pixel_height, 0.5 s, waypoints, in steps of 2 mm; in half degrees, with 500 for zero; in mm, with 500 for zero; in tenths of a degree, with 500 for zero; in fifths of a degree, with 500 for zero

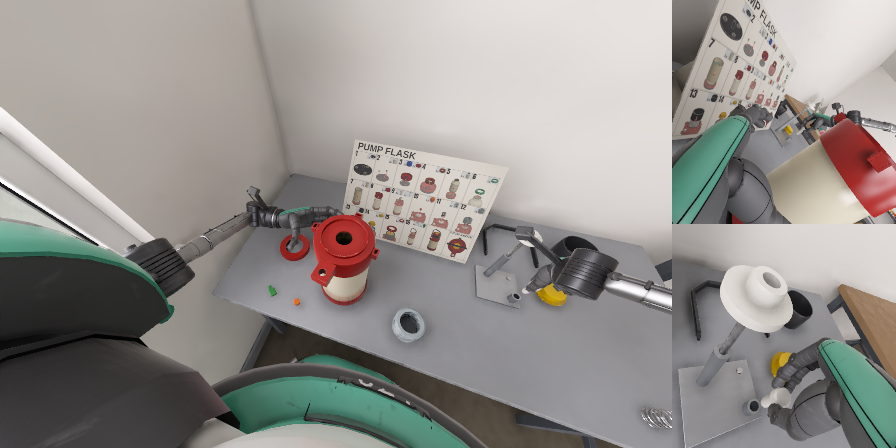R 475 533 220, 0 100 1, 89 0 46, 16, tips 15 31 124, 24 60 125, 7 63 125, -10 42 56, -22 41 51. L -55 490 350, 60 -1 -80, -80 1 -61, 96, tips 15 36 106, 21 -130 107, 4 -130 108, -13 -130 105, -30 -123 85. Base. Head 19 48. Camera 1345, -2 79 62, 100 2 0

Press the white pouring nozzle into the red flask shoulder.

R544278422500487499485t502516495i498491497m500491496r500501499l501500500 L319233427t500500500i500500500m500500500r500500500l500498497 B500500500
